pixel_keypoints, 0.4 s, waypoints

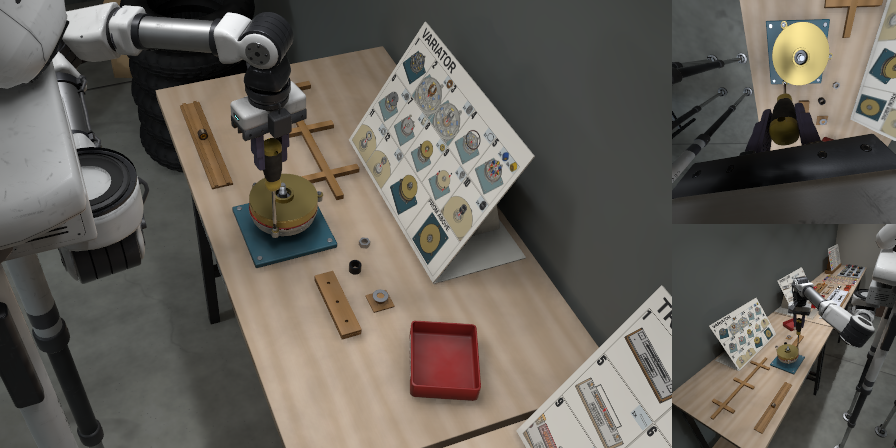R -107 -110 1357, -3 70 72, 84 -37 39, 31. Base. Camera 1982, 3 -70 -72

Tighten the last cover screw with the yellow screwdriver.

R433312502431397511441401493 B500500500
